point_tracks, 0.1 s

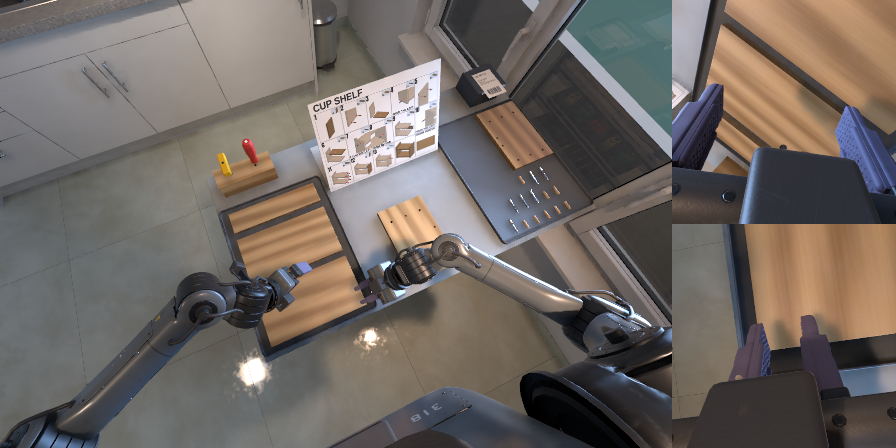R 76 196 810, -55 47 69, -41 -87 27, 28. L -111 144 730, 25 -1 97, -70 69 19, 94. Base. Camera 903, 0 -33 -94
0: (391.5, 278.0, 0.728)
1: (365.9, 300.8, 0.804)
2: (358.4, 284.8, 0.817)
10: (268.4, 291.4, 0.614)
11: (276.2, 294.6, 0.740)
12: (306.3, 265.0, 0.719)
base: (0.000, 0.000, 0.000)

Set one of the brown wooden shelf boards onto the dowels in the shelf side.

0: (391.4, 278.1, 0.728)
1: (365.8, 300.9, 0.804)
2: (358.4, 284.8, 0.817)
10: (256.2, 302.3, 0.620)
11: (261.7, 307.1, 0.743)
12: (297.4, 283.7, 0.729)
